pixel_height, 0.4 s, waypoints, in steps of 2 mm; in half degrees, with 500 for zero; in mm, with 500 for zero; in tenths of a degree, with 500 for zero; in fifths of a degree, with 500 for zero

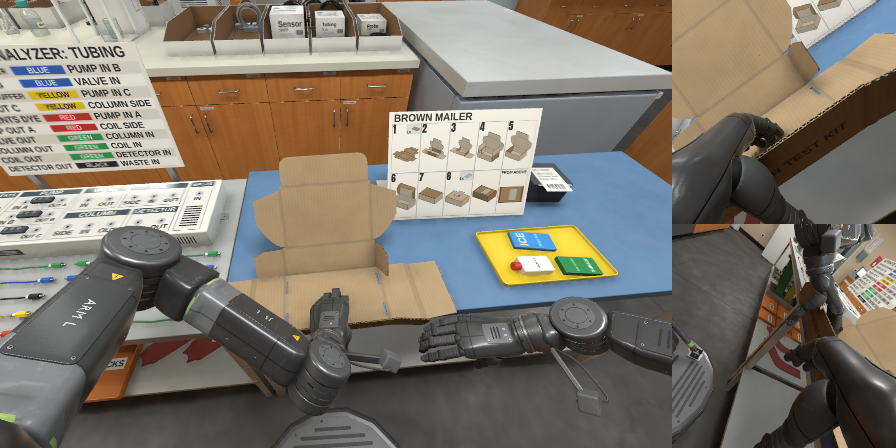R 233 585 169, -24 97 2, -97 -24 8, 96, tips 15 -12 123, 21 104 125, 4 106 126, -13 107 122, -28 104 102. L 17 592 241, 13 97 19, 1 19 -98, 96, tips 15 13 123, 21 -106 124, 4 -107 125, -12 -107 122, -28 -103 103. Base. Head -3 46. Camera 1398, 0 74 68, 100 0 0

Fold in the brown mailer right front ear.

R445358405500500500500t500500501i500502500m500500500r500500500l500500500 L342327398494501500493t500500501i500500500m500512503r500500500l500499499 B500500500 E499500
